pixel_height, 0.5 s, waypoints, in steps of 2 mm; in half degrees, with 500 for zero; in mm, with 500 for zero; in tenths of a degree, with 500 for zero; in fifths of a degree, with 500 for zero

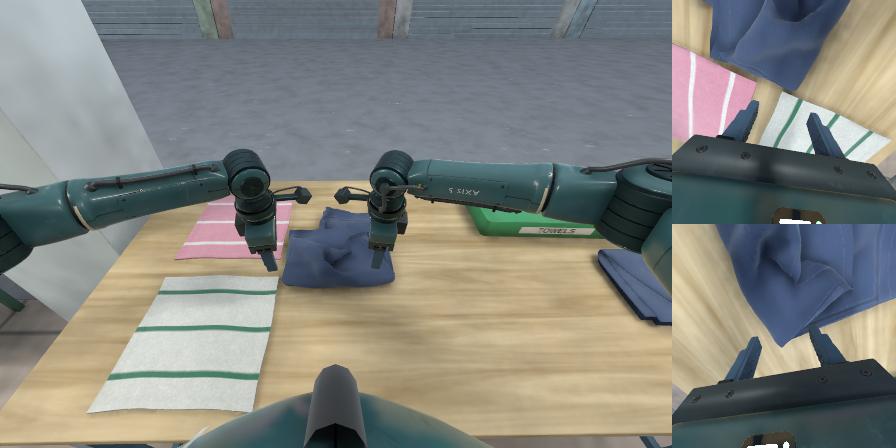R 90 439 403, -1 99 12, 14 -12 98, 67. L -138 427 388, 1 99 14, 16 13 -98, 68. Base. Head 0 42. Camera 1347, 0 67 74, 100 0 0

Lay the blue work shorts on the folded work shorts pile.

R378260442502485497503 L293259442500518503500 B500500500
